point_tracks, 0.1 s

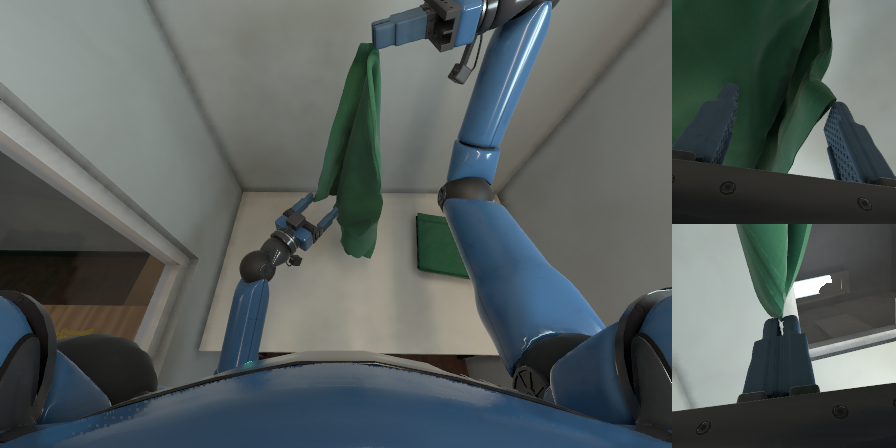R 67 -282 364, -97 24 6, 17 83 -53, 3. L -38 -47 643, 58 -63 51, -81 -49 32, 71. Base. Head 0 57. Camera 956, 0 -54 -84
0: (461.0, 10.2, 0.357)
1: (378.2, 30.3, 0.370)
2: (382.3, 36.7, 0.358)
10: (289.4, 235.4, 0.582)
11: (307.1, 197.4, 0.657)
12: (334.4, 213.5, 0.628)
base: (0.000, 0.000, 0.000)
head: (-0.001, 0.999)

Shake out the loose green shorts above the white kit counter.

0: (461.3, 10.0, 0.356)
1: (378.2, 29.6, 0.370)
2: (382.7, 36.6, 0.357)
10: (289.4, 235.6, 0.582)
11: (307.1, 197.4, 0.657)
12: (334.4, 213.6, 0.628)
head: (-0.002, 0.999)
